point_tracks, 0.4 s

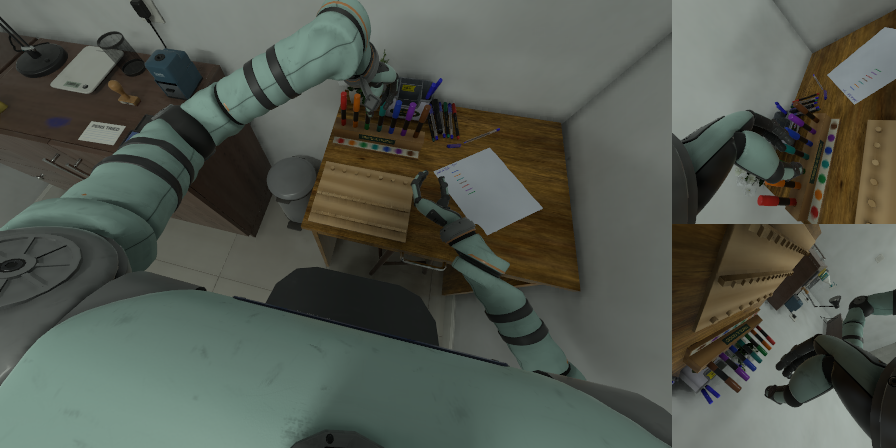R 216 -100 501, 24 -91 34, -97 -21 11, 24, tips 13 21 105, 17 58 106, 3 58 106. L 91 -254 489, 4 29 96, -75 64 -16, 25, tips 12 -20 105, 20 -58 105, 5 -59 105. Base. Camera 577, -3 -35 -94
0: (426.1, 227.6, 0.461)
1: (441.7, 180.3, 0.499)
2: (421.5, 176.5, 0.504)
3: (0.013, 0.021, 0.105)
4: (0.017, 0.058, 0.106)
5: (0.003, 0.058, 0.106)
10: (386.8, 50.2, 0.374)
11: (369.2, 112.5, 0.485)
12: (384.2, 101.0, 0.493)
13: (0.012, -0.020, 0.105)
14: (0.020, -0.058, 0.105)
15: (0.005, -0.059, 0.105)
base: (0.000, 0.000, 0.000)

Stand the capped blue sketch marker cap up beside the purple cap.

0: (426.2, 227.5, 0.461)
1: (441.9, 180.3, 0.499)
2: (421.5, 176.5, 0.504)
10: (383.2, 50.4, 0.370)
11: (365.9, 113.6, 0.481)
12: (381.2, 102.0, 0.489)
